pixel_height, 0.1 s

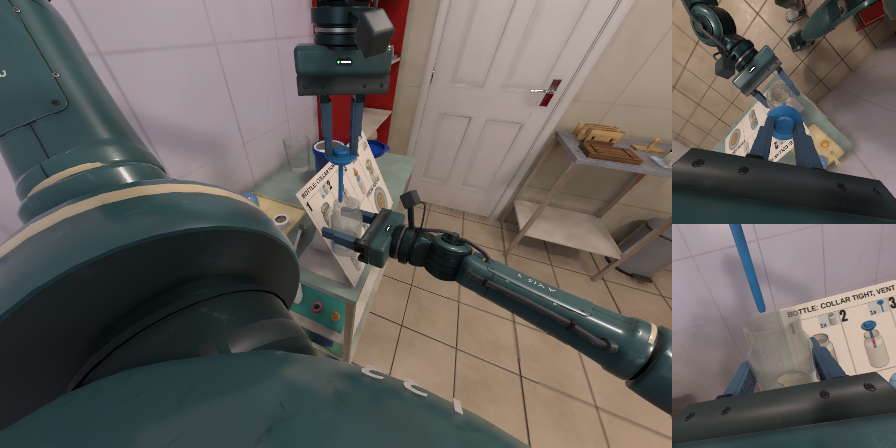R 3 304 342, -85 9 51, 51 -1 86, 64. L 8 140 333, 0 100 0, -100 0 -8, 27. Base. Head 50 42. Camera 538, 0 67 74, 100 0 0

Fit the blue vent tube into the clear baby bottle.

R337221234500500500490 L347163368499501499497 B500500500
